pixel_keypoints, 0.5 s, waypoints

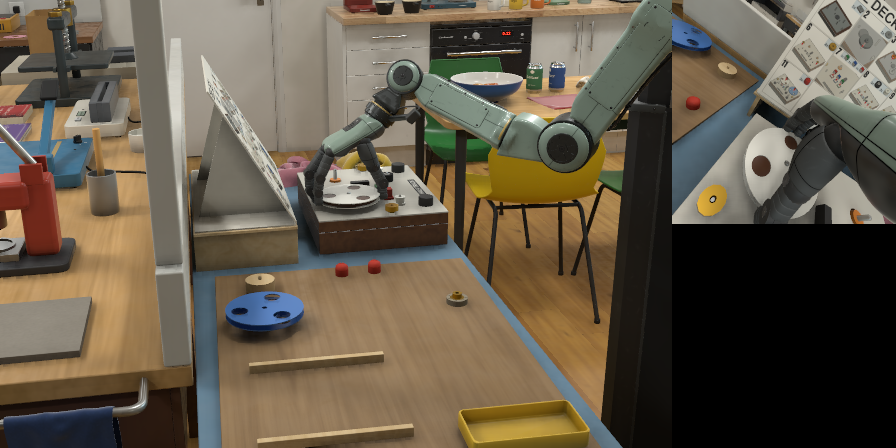R 18 -58 1804, -3 96 28, -98 3 -20, 115, tips 19 -21 143, 27 112 151, 5 114 150, -16 111 146. Base. Camera 656, -2 -94 -34

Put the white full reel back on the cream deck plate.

R509375501541460502474463501t500500500i500501500m500501500r500501500 B500500500
